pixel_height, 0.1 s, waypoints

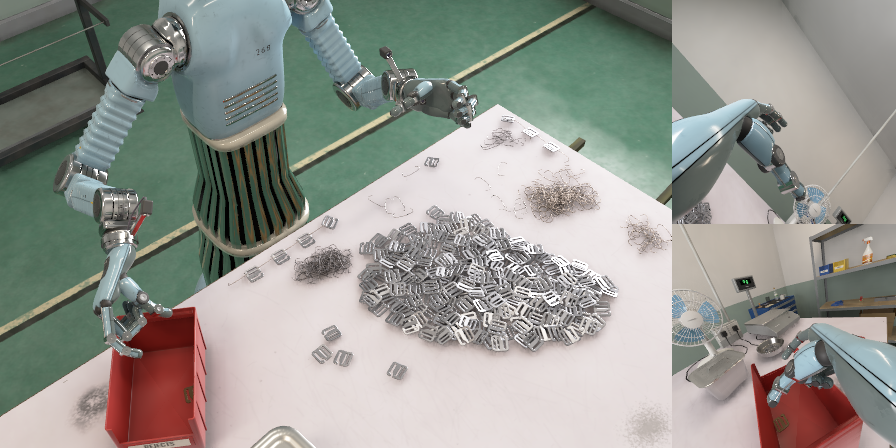R -364 1051 723, 73 60 -33, -41 0 -91, 42, tips 17 43 128, 16 135 128, 7 68 81, -9 62 71, -21 61 63. L 140 877 1094, -51 -17 -85, -83 37 42, 108, tips 16 -23 126, 25 -155 127, 7 -155 127, -11 -156 122, -28 -156 103. Camera 1235, -3 74 68, 100 4 0

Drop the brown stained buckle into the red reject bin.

R143318219500499500501t499499500i500500500m499500499r500500500l501500500 L426108358
